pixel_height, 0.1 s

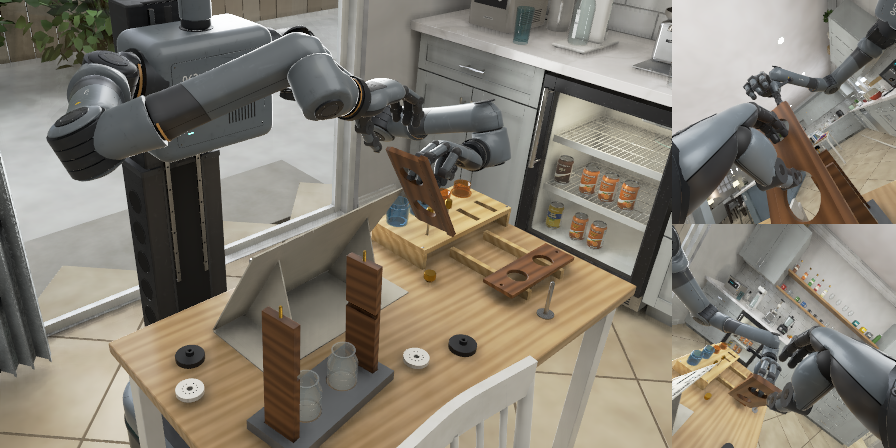R 103 436 1055, 34 87 35, 59 -49 64, 52, tips 17 12 124, 27 81 124, 6 81 125, -16 81 121. L 181 575 1123, -56 54 -63, 36 84 40, 53, tips 17 -12 124, 27 -81 125, 6 -81 124, -14 -43 56. Base. Camera 937, 2 51 86, 100 -3 0

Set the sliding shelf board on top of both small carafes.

R393128500501500498501t500500500i500500500m500500500r500500500 L420182369498500502485t502484499i499508499m500507498r500500500 B500500500
